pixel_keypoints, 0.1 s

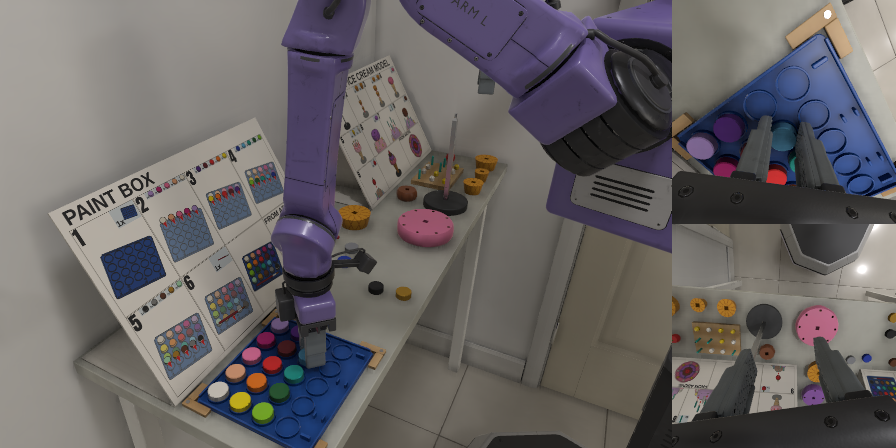R 292 -274 962, 0 87 50, -23 49 -84, 60. L -35 188 737, 1 86 50, 28 48 -83, 27. Base. Camera 1335, 0 -87 -50

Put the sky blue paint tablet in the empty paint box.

R658190500 L474594503479704506473675500 B500500500
